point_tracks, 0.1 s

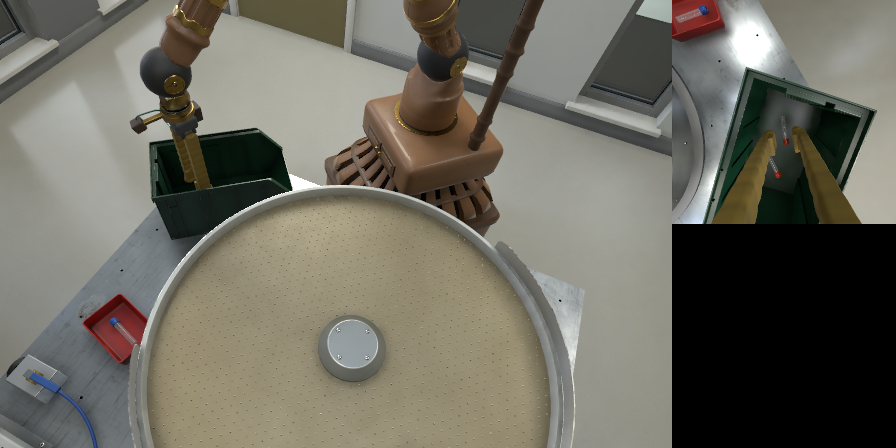R -351 -110 1128, -6 58 81, -65 -64 41, 33. Camera 990, 6 -58 -81
0: (186.6, 145.2, 1.031)
1: (202.1, 185.8, 1.117)
2: (191.1, 173.3, 1.139)

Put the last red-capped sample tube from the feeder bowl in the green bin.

0: (180.6, 126.4, 0.984)
1: (197.6, 170.3, 1.070)
2: (186.2, 157.6, 1.092)
